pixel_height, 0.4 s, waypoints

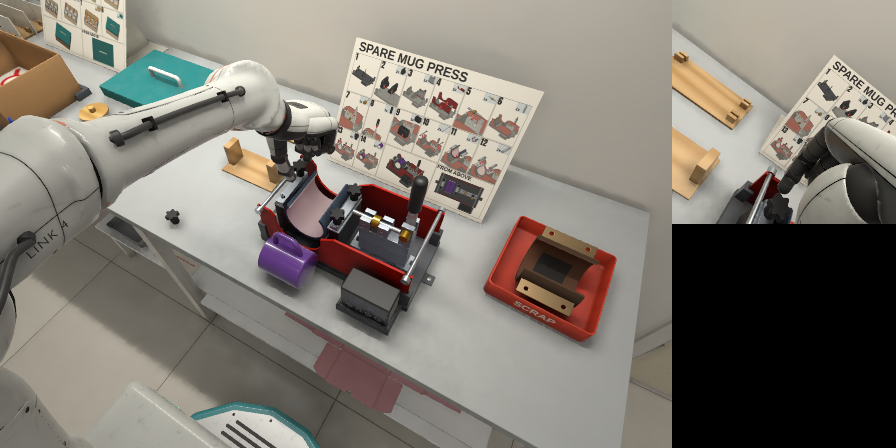R -87 578 571, 0 100 0, 50 0 87, 24, tips 22 35 177, 22 98 178, 10 63 94, -14 59 84, -31 57 76. Base. Camera 730, -1 81 58, 100 2 0

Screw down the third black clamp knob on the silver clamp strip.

R295167153500500500511t500494500i500507500m499499511r500498509l501499506 B500500500
